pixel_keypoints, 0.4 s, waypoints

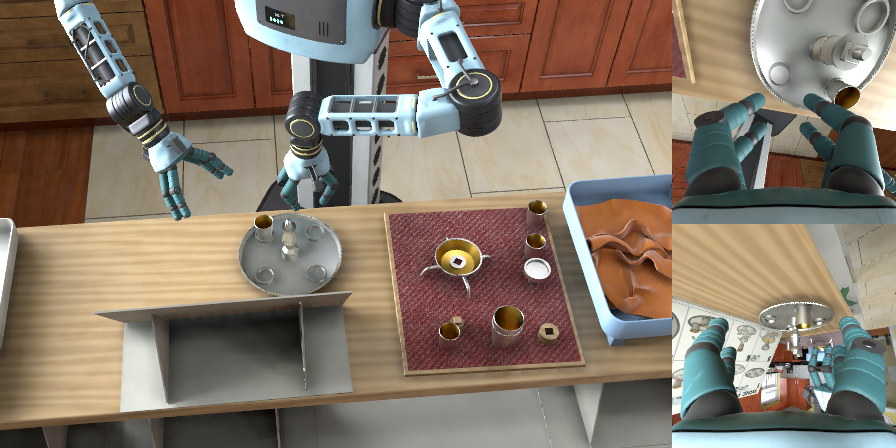R -267 -64 1863, 58 75 30, 56 -64 52, 112, tips 19 -66 131, 19 66 131, -19 66 131, -19 -66 131. L -56 -57 1866, 0 63 78, -96 21 -18, 39, tips 19 28 131, 19 -27 131, -19 -28 131, -19 27 131. Base. Camera 1525, 0 -63 -78

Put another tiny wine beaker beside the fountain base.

R328381500345482500387421500t500500500i500500500m500500500r500500500 L542396495527454500553460492t500500500i500500500m500500500r500500500 B500500500
